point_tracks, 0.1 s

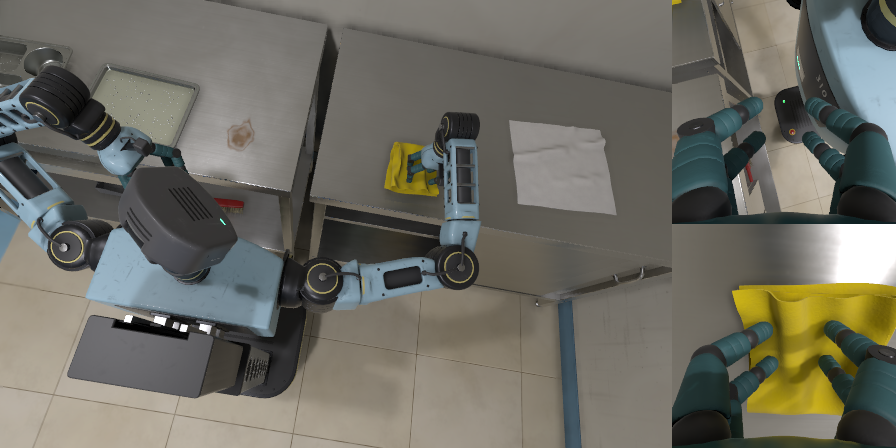R 244 -134 1042, -12 35 93, -99 -10 -9, 44, tips 18 -17 130, 19 43 131, -19 42 131, -19 -14 130. L -314 -72 725, 45 52 73, -41 84 -35, 36, tips 19 26 131, 19 -26 131, -19 -26 131, -19 26 131. Camera 1822, 9 -35 -93
0: (441.0, 150.8, 0.931)
1: (435.7, 175.2, 1.045)
2: (413.0, 172.5, 1.040)
3: (0.018, -0.017, 0.130)
4: (0.019, 0.043, 0.131)
5: (-0.019, 0.042, 0.131)
6: (-0.019, -0.014, 0.130)
10: (114.5, 142.3, 0.638)
11: (161.0, 196.9, 0.715)
12: (177.5, 173.2, 0.735)
13: (0.019, 0.026, 0.131)
14: (0.019, -0.026, 0.131)
15: (-0.019, -0.026, 0.131)
16: (-0.019, 0.026, 0.131)

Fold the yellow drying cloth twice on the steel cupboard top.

0: (440.8, 151.5, 0.934)
1: (436.9, 175.9, 1.048)
2: (411.3, 172.8, 1.042)
3: (0.018, -0.018, 0.131)
4: (0.019, 0.050, 0.131)
5: (-0.019, 0.051, 0.131)
6: (-0.019, -0.016, 0.131)
10: (115.0, 142.1, 0.638)
11: (161.4, 196.7, 0.715)
12: (177.9, 173.1, 0.735)
13: (0.019, 0.025, 0.131)
14: (0.019, -0.027, 0.131)
